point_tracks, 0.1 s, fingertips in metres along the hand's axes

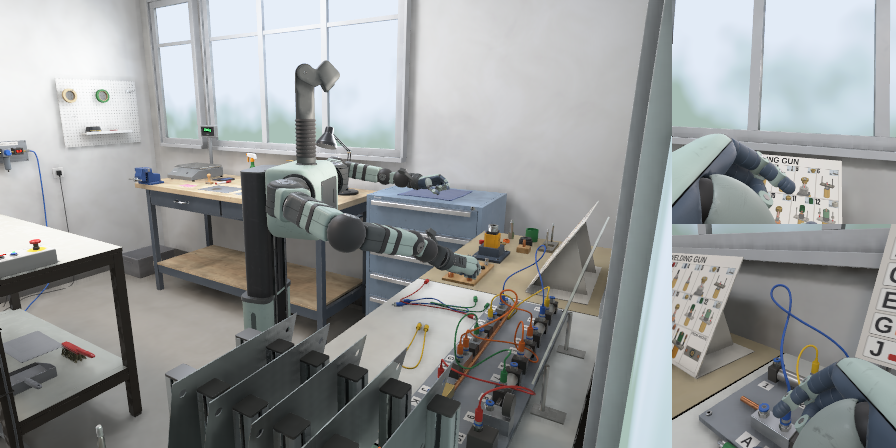R 394 145 1388, 34 50 80, 93 -3 -37, 17, tips 12 19 104, 13 60 105, 6 36 62, -8 34 55. L 401 -128 1754, 30 61 -73, -89 46 3, 16, tips 13 -19 104, 13 -60 106, 5 -36 62, -8 -34 55. Base. Camera 632, -1 -97 -25
0: (462.7, 253.7, 1.292)
1: (461.0, 271.5, 1.395)
2: (473.8, 271.6, 1.381)
3 thumb: (0.012, 0.019, 0.104)
4 index: (0.013, 0.060, 0.105)
5 middle: (0.006, 0.036, 0.062)
6 ring: (-0.008, 0.034, 0.055)
10: (427.4, 171.9, 1.842)
11: (437.1, 191.2, 1.755)
12: (445.8, 186.7, 1.754)
13 thumb: (0.013, -0.019, 0.104)
14 index: (0.013, -0.060, 0.106)
15 middle: (0.005, -0.036, 0.062)
16 ring: (-0.008, -0.034, 0.055)
base: (0.000, 0.000, 0.000)

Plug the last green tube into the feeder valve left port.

0: (471.3, 257.8, 1.332)
1: (466.3, 275.3, 1.436)
2: (478.7, 276.0, 1.424)
4 index: (0.012, 0.059, 0.105)
5 middle: (0.006, 0.036, 0.061)
10: (427.4, 171.9, 1.842)
11: (437.1, 191.1, 1.755)
12: (445.7, 186.6, 1.754)
13 thumb: (0.013, -0.019, 0.105)
14 index: (0.013, -0.060, 0.105)
15 middle: (0.005, -0.036, 0.061)
